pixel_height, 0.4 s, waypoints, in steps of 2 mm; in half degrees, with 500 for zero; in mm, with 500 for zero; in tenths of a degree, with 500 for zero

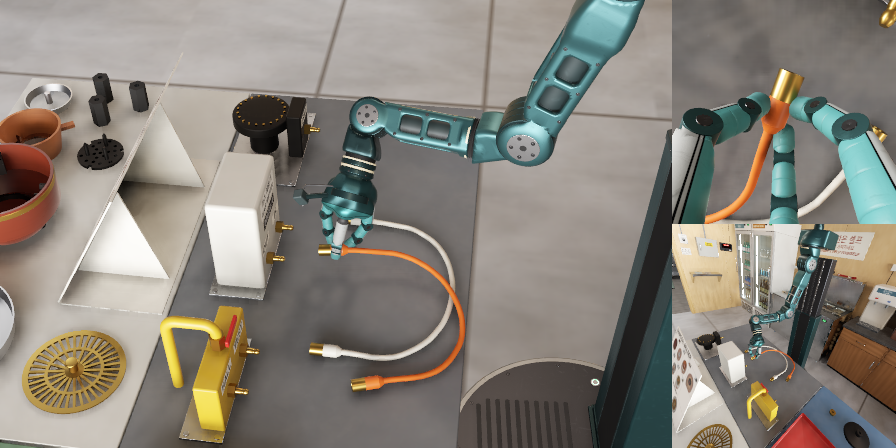R -29 1211 1213, -19 98 -2, 22 6 97, 18, tips 0 -21 156, 12 7 156, -15 9 156. Base. Camera 2070, -2 69 72, 100 3 0

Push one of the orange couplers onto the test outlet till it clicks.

R340251416502500500485t500531483i485491492m513493494 B500500500
